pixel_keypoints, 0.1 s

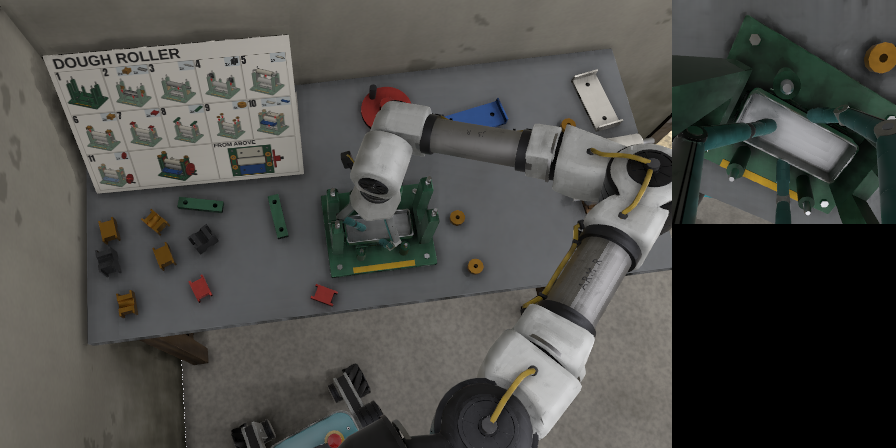R 68 4 1206, 0 32 95, 99 -11 3, 45, tips 0 -16 199, 31 16 200, -32 17 200. Base. Camera 1179, 0 -31 -95

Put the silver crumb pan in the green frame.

R537470502513506501554499502t500500500i516509500m485509500 B500500500
